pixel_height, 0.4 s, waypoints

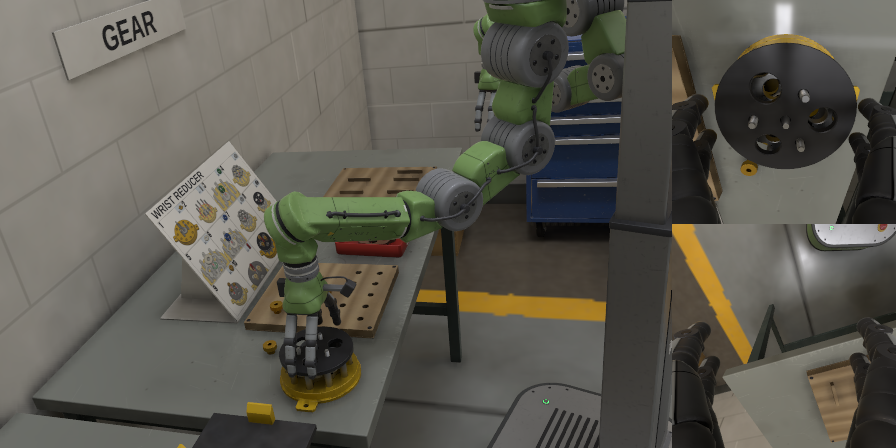R 372 616 1806, 0 100 0, -56 0 -83, 126, tips 18 -74 147, 18 74 147, -18 74 147, -18 -74 147. L -135 707 962, 0 100 1, -28 1 -96, 126, tips 18 74 146, 18 -75 145, -18 -75 146, -18 74 146. Base. Camera 761, -6 44 90, 99 14 0

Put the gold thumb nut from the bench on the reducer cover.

R493118144500500500500 L306328081500501500483t500492501i500520501m500520501r500482501 B500500500
